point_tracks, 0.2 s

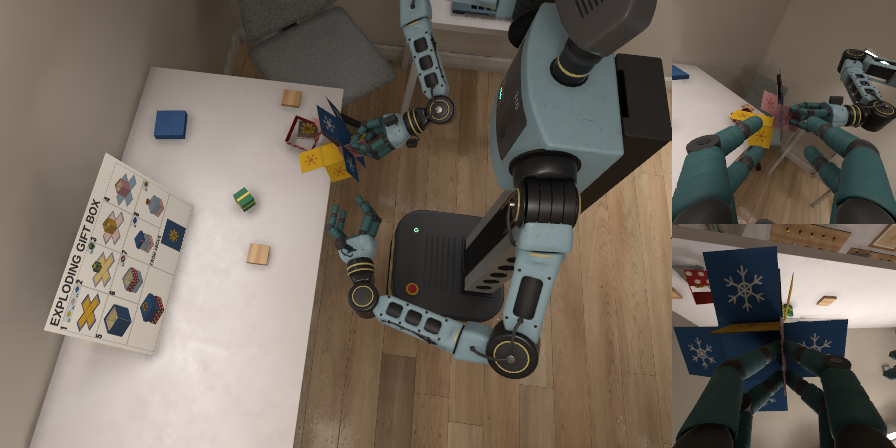R 58 -196 1258, -86 31 41, 12 89 -43, 0, tips 19 -6 130, 19 5 130, -19 7 129, -19 -4 130. L 35 -36 1156, -12 -89 43, 86 -31 -41, 44, tips 18 30 131, 19 -30 131, -19 -30 131, -19 30 131. Base. Camera 2118, 2 -37 -93
0: (401.7, 126.1, 1.209)
1: (357.4, 141.5, 1.262)
2: (358.5, 148.0, 1.254)
3: (0.019, -0.006, 0.130)
4: (0.019, 0.005, 0.130)
5: (-0.019, 0.007, 0.129)
6: (-0.019, -0.004, 0.130)
10: (357.6, 255.6, 1.104)
11: (362.5, 203.0, 1.143)
12: (338.3, 212.0, 1.169)
13: (0.018, 0.030, 0.131)
14: (0.019, -0.030, 0.131)
15: (-0.019, -0.030, 0.131)
16: (-0.019, 0.030, 0.131)
base: (0.000, 0.000, 0.000)

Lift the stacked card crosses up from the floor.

0: (401.7, 126.1, 1.209)
1: (357.5, 141.4, 1.262)
2: (358.6, 148.0, 1.253)
3: (0.019, 0.013, 0.120)
4: (0.019, -0.025, 0.110)
5: (-0.019, -0.021, 0.111)
6: (-0.019, 0.024, 0.110)
10: (357.6, 255.6, 1.104)
11: (362.7, 202.9, 1.143)
12: (338.2, 212.0, 1.169)
13: (0.018, 0.031, 0.131)
15: (-0.019, -0.031, 0.131)
16: (-0.019, 0.031, 0.131)
base: (0.003, 0.000, 0.000)
